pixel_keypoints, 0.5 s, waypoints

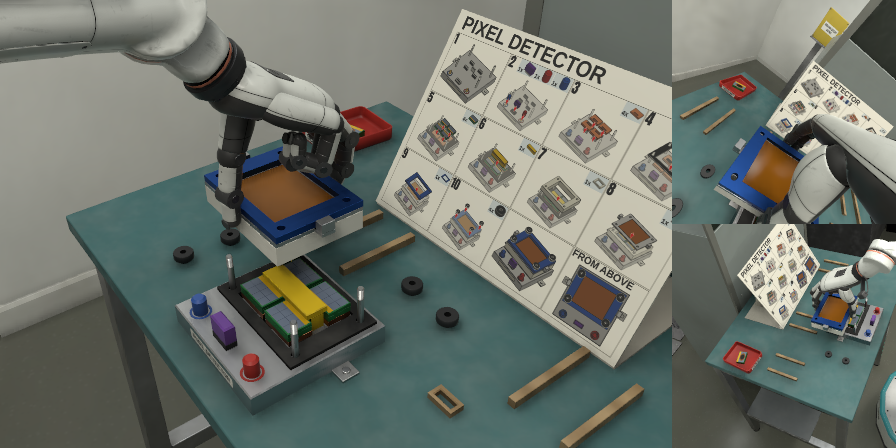R -62 -39 856, 2 81 59, 81 -36 47, 114, tips 22 -5 177, 33 131 178, 9 131 178, -14 61 79, -31 59 72. Base. Camera 611, -2 -81 -59

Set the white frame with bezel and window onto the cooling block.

R449370417409542425498483422t500523502i499489501m500488499r499500500l501500500 B500500500
